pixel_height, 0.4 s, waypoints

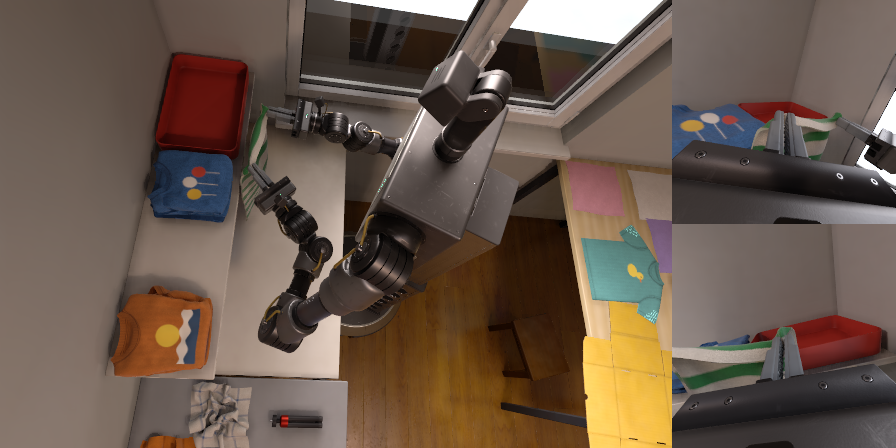R -54 1008 710, -99 -12 11, 11 0 99, 4. L -90 983 501, -66 -13 74, 75 0 67, 4. Base. Camera 1434, 13 93 33, 99 -14 0

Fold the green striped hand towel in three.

R278119390500500499501 L261176416492500493496 B500500499
